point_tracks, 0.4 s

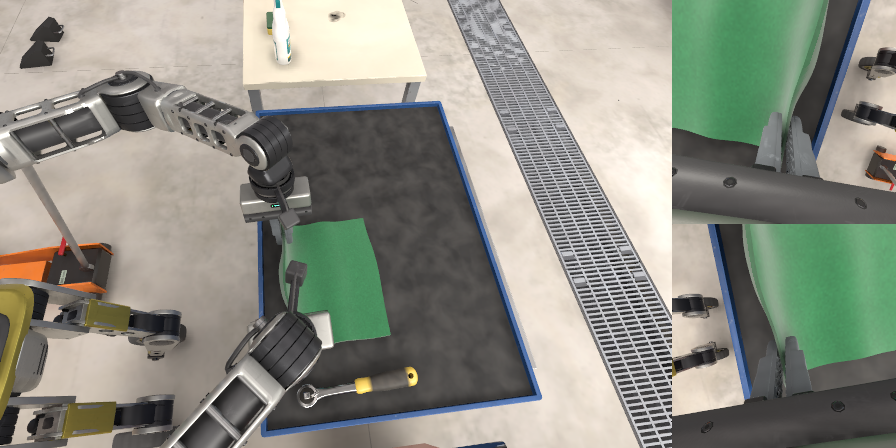R -69 168 588, -8 17 98, 99 -13 10, 6. L -97 23 663, 2 66 75, -99 13 -9, 7. Camera 648, 4 -46 -89
0: (289.4, 335.5, 0.470)
1: (285.2, 326.3, 0.586)
2: (300.7, 323.8, 0.589)
10: (273.4, 188.0, 0.573)
11: (275.8, 236.3, 0.662)
12: (290.2, 234.3, 0.665)

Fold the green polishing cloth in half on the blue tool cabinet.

0: (290.9, 332.2, 0.450)
1: (286.7, 323.2, 0.567)
2: (299.3, 321.2, 0.569)
10: (275.2, 180.0, 0.554)
11: (275.7, 231.0, 0.642)
12: (291.1, 229.1, 0.645)
